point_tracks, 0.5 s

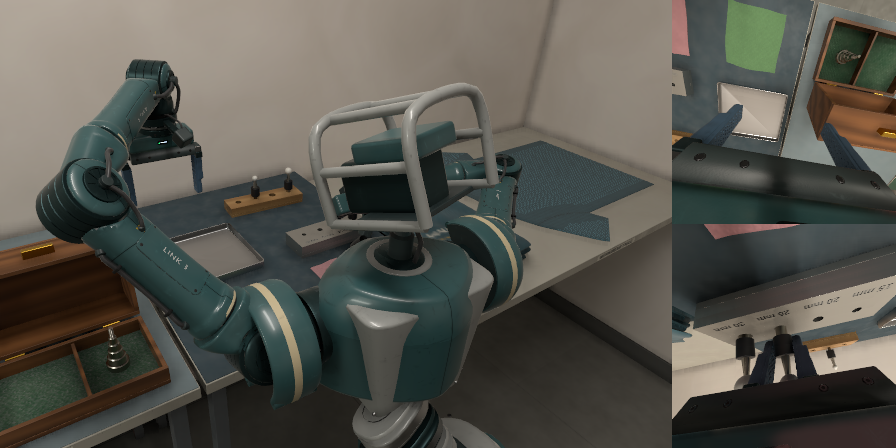R 2 -24 1322, -41 29 86, -84 24 -49, 24. L -316 -60 946, -5 86 51, -84 24 -48, 110. Base. Camera 718, 5 -86 -51
0: (356.8, 198.4, 1.218)
1: (343.0, 212.0, 1.333)
2: (328.7, 215.8, 1.311)
10: (156.8, 129.4, 0.885)
11: (128.9, 198.4, 0.915)
12: (199.1, 183.8, 0.978)
base: (0.000, 0.000, 0.000)

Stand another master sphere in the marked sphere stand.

0: (356.6, 202.1, 1.223)
1: (339.0, 216.1, 1.331)
2: (332.5, 218.0, 1.321)
